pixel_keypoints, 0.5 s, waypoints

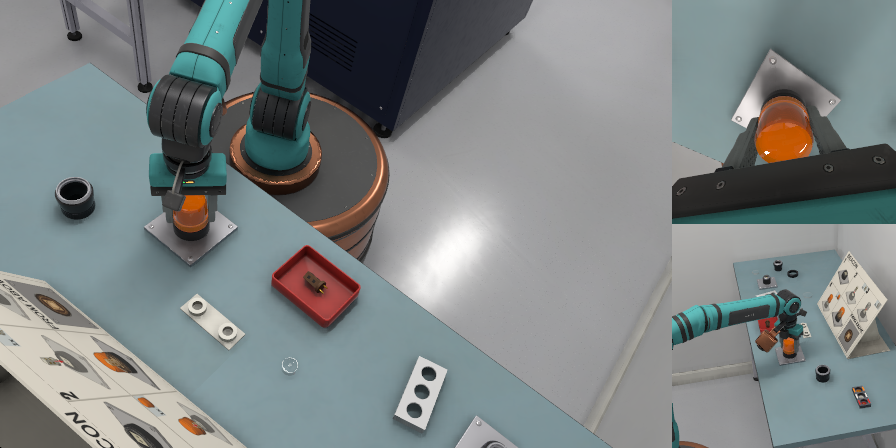R -238 -17 1000, -15 60 78, -98 3 -21, 56. Camera 854, 15 -60 -78

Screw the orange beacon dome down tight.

R352409499381480503327487497
